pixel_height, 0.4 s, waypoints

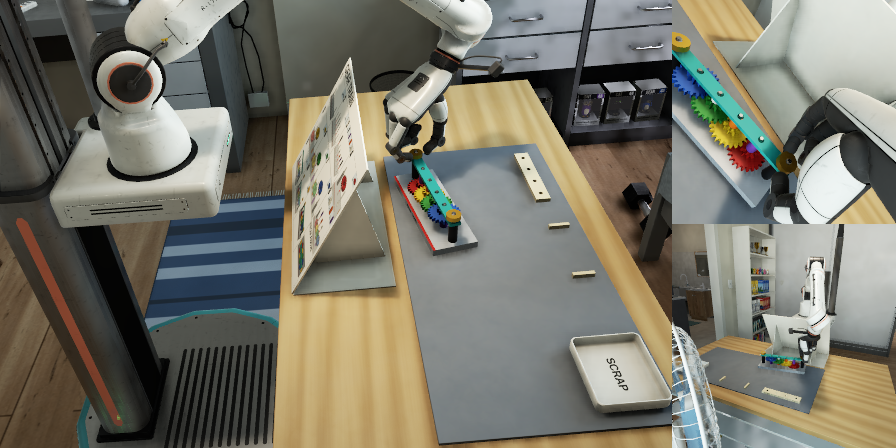R 120 769 1170, 0 100 0, -86 0 -51, 14, tips 25 42 155, 24 92 157, 9 62 105, -14 57 94, -30 55 85. Base. Camera 842, -5 63 78, 100 7 0

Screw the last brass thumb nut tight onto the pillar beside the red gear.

R411153071500500500499t500500500i501498499m500500499r500500500l501500500 B500500500
